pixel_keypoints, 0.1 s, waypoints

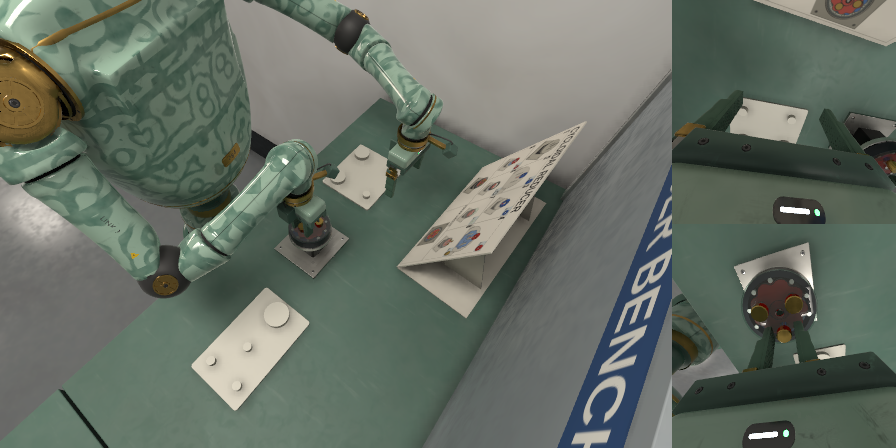R -76 7 816, 1 54 84, 76 54 -35, 28. L 167 -115 894, 1 54 84, -64 65 -41, 108. Base. Camera 806, -1 -54 -84

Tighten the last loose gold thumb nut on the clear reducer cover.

R460454499455502490476502510 L574376500551453499580407500 B500500500
